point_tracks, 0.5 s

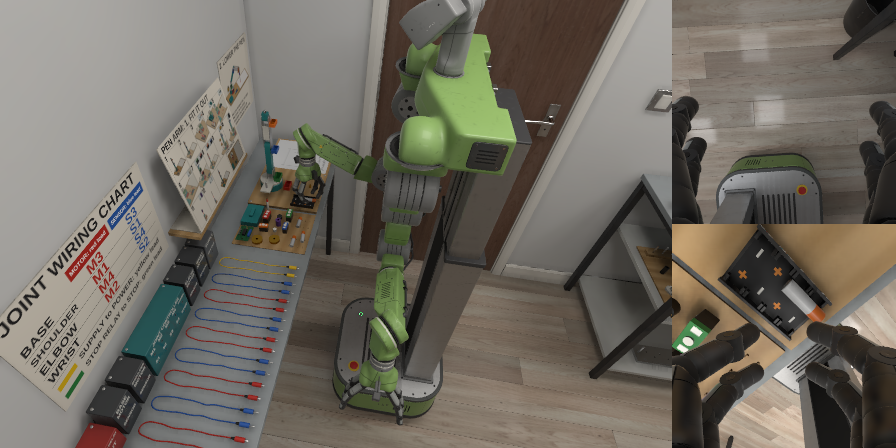R -102 -109 1544, 0 75 66, 81 -39 44, 35, tips 18 -26 147, 18 26 147, -18 25 147, -18 -25 147. L 93 471 1033, -12 90 42, -97 -20 15, 126, tips 18 74 147, 18 -74 147, -18 -74 147, -18 74 147. Base. Camera 1082, 4 -71 -71
0: (306.9, 168.5, 1.465)
1: (302.4, 197.4, 1.532)
2: (314.5, 192.2, 1.556)
3: (0.018, -0.026, 0.147)
4: (0.018, 0.026, 0.147)
5: (-0.018, 0.025, 0.147)
6: (-0.018, -0.025, 0.147)
10: (378.4, 371.4, 0.982)
11: (343.4, 398.5, 1.044)
12: (399.0, 413.4, 1.022)
13: (0.018, 0.074, 0.147)
14: (0.018, -0.074, 0.147)
15: (-0.018, -0.074, 0.147)
16: (-0.018, 0.074, 0.147)
base: (0.000, 0.000, 0.000)

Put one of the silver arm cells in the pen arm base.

0: (310.2, 162.4, 1.494)
1: (299.3, 191.2, 1.549)
2: (318.8, 192.1, 1.554)
3: (0.018, -0.036, 0.147)
4: (0.018, 0.036, 0.147)
5: (-0.018, 0.036, 0.147)
6: (-0.018, -0.036, 0.147)
10: (378.4, 371.3, 0.982)
11: (343.3, 398.4, 1.044)
12: (399.0, 413.4, 1.022)
